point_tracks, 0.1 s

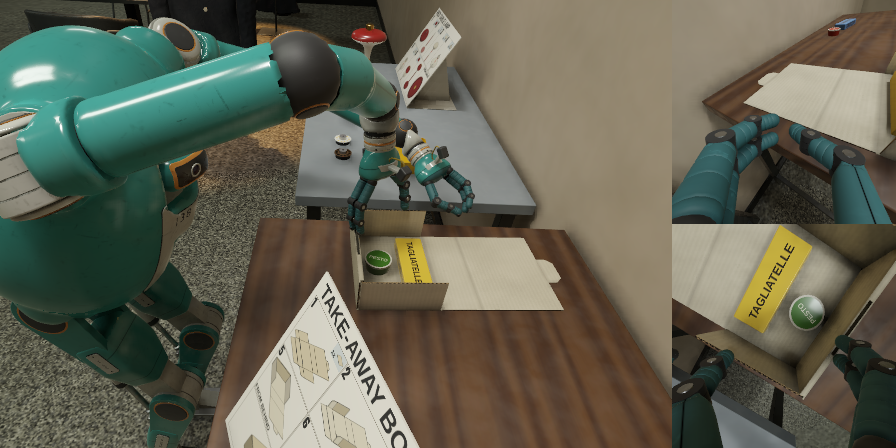R 93 -21 891, 7 85 52, -81 36 -46, 112, tips 0 -65 146, 12 64 147, -12 64 147. L 290 -38 1006, 53 80 -29, -84 44 -32, 10, tips 0 14 145, 12 -13 146, -12 -13 146. Base. Camera 637, 5 -78 -63
0: (379.1, 159.0, 0.828)
1: (403.9, 202.3, 0.921)
2: (355.0, 224.5, 0.860)
3: (0.000, -0.065, 0.146)
4: (0.012, 0.064, 0.147)
5: (-0.012, 0.064, 0.147)
10: (429.3, 167.2, 1.041)
11: (455.1, 209.2, 1.001)
12: (464.8, 203.7, 1.011)
13: (0.000, 0.014, 0.145)
14: (0.012, -0.013, 0.146)
15: (-0.012, -0.013, 0.146)
base: (0.000, 0.000, 0.000)

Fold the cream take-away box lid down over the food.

0: (375.8, 165.2, 0.833)
1: (402.9, 206.2, 0.926)
2: (354.1, 230.4, 0.868)
4: (0.012, 0.063, 0.147)
10: (430.4, 171.5, 1.042)
11: (456.2, 213.6, 1.001)
12: (466.1, 207.8, 1.011)
15: (-0.012, -0.014, 0.146)
